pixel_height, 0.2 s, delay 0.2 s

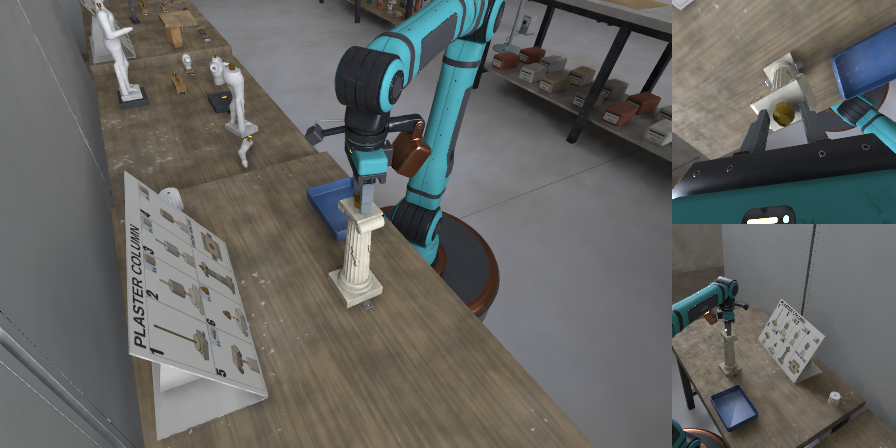R 56 455 558, 2 100 0, -19 0 98, 42. Camera 717, 1 68 73, 100 -2 0

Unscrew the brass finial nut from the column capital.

R361198262499599500500
